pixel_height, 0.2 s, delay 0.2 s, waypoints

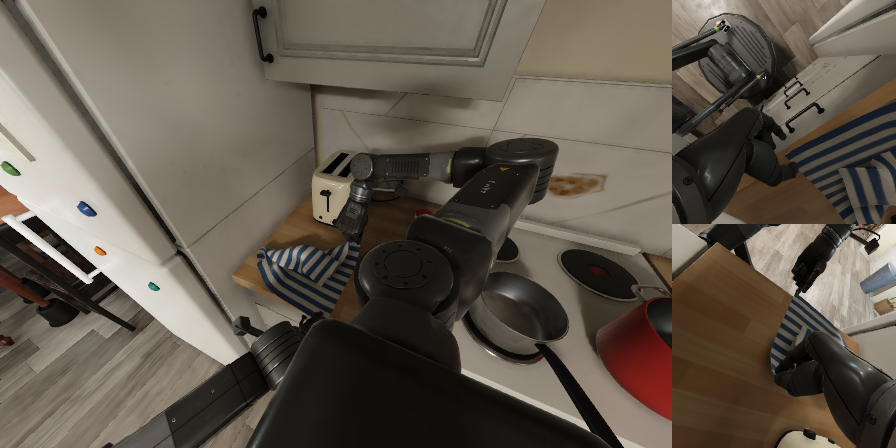R 66 492 477, 13 97 21, -52 25 -82, 0, tips 15 39 125, 20 52 126, 7 45 63, -10 43 56, -22 42 51. L -46 556 245, 37 45 82, 18 -89 41, 25, tips 15 -20 124, 15 -75 126, 6 -43 75, -10 -40 67, -21 -39 60. Camera 563, 0 67 74, 100 0 0

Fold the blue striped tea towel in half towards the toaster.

R356239071500500500500t502517494i499483493m500500500r500500500l501499501 L322316011496500502499t500500500i501501500m500500500r500501500l500500499
